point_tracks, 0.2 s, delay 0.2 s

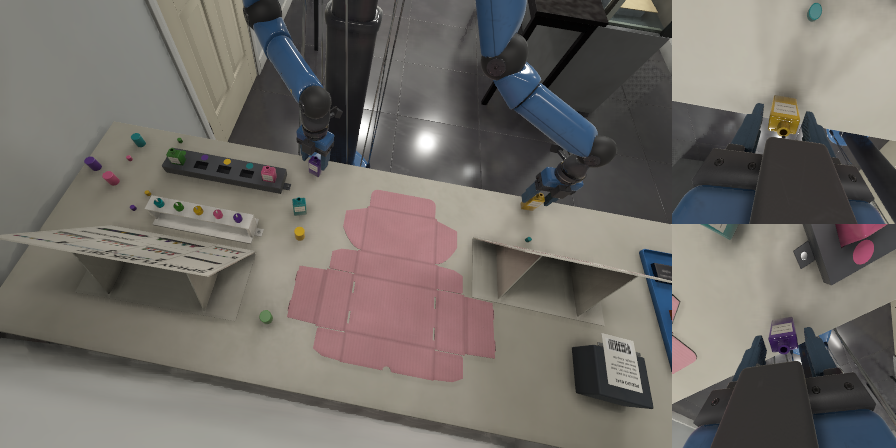R -64 -195 942, -6 44 90, -86 -47 17, 56. L 614 -77 943, -6 43 90, -99 -16 1, 56. Base. Camera 827, 6 -44 -90
0: (314.3, 131.7, 0.835)
1: (324.9, 164.7, 0.936)
2: (303.7, 153.8, 0.949)
10: (564.0, 175.3, 0.835)
11: (523.1, 195.8, 0.943)
12: (547.9, 199.8, 0.942)
base: (0.000, 0.000, 0.000)

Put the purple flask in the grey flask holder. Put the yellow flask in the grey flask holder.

0: (314.2, 135.4, 0.848)
1: (324.8, 167.7, 0.949)
2: (303.8, 156.9, 0.962)
10: (563.2, 175.7, 0.837)
11: (522.5, 196.1, 0.945)
12: (547.3, 200.1, 0.944)
